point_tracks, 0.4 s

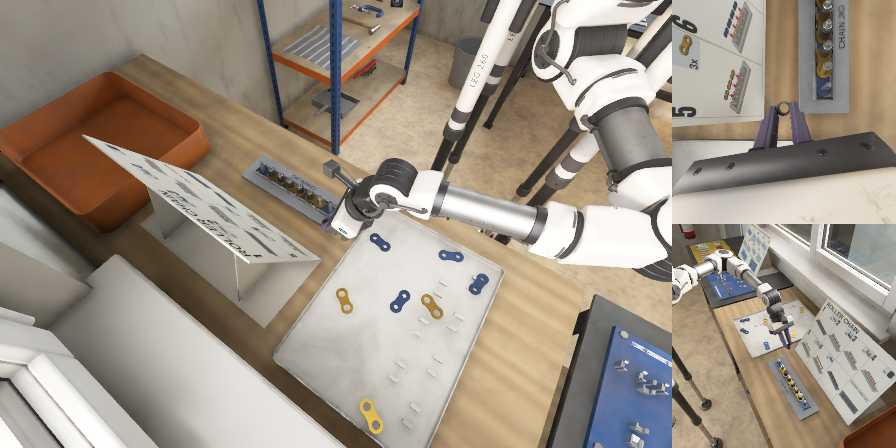R -14 -2 683, -47 27 84, 41 -78 47, 18. Base. Camera 1473, 0 -51 -86
0: (357.8, 204.6, 0.582)
1: (324.8, 228.8, 0.674)
2: (332.0, 215.3, 0.692)
base: (0.000, 0.000, 0.000)

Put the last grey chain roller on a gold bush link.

0: (347.9, 177.5, 0.623)
1: (319.9, 195.9, 0.723)
2: (324.9, 190.1, 0.732)
